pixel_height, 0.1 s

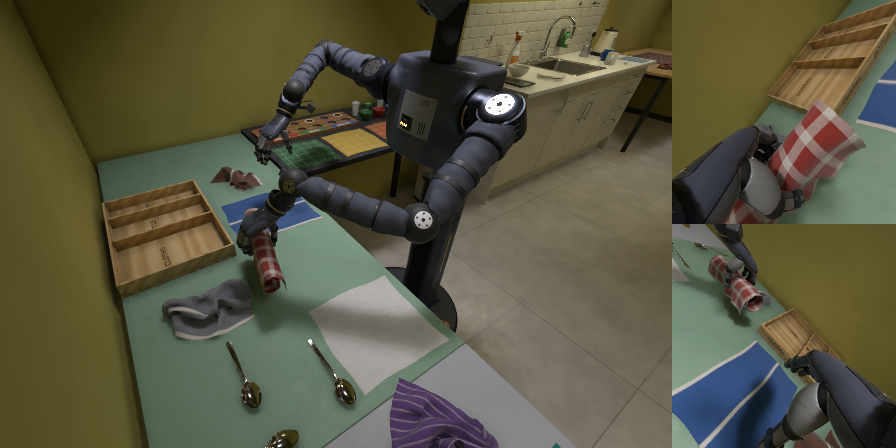R -196 520 1057, -1 100 -1, -67 -1 -74, 96, tips 15 -12 123, 21 106 124, 4 107 125, -13 107 122, -28 105 102. L -199 602 679, 0 100 0, 98 0 18, 45, tips 19 -13 124, 21 -74 125, 4 -72 125, -12 -72 122, -28 -69 109. Base. Camera 732, 1 61 79, 100 -2 0

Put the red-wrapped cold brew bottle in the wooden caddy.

R277155212t501500500i500501500m500500500r500501500l500500500 L258242135500512500485t499461489i500521495m501510497r500505499l500501501 B500500500
